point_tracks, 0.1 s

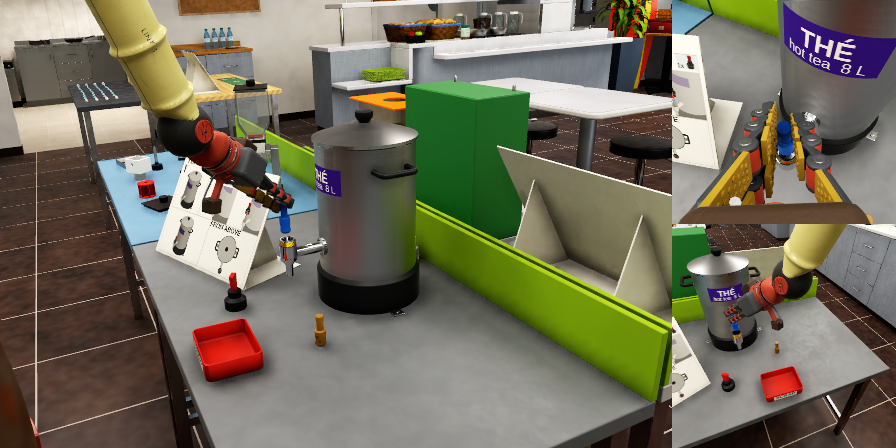R -104 -46 1115, 44 34 83, 85 14 -51, 13. Base. Camera 583, -4 -94 -35
0: (243.7, 172.2, 1.015)
1: (272.7, 197.6, 1.124)
2: (286.9, 199.8, 1.107)
base: (0.000, 0.000, 0.000)

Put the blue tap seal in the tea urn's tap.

0: (245.5, 180.5, 1.022)
1: (276.9, 205.4, 1.127)
2: (285.5, 206.8, 1.117)
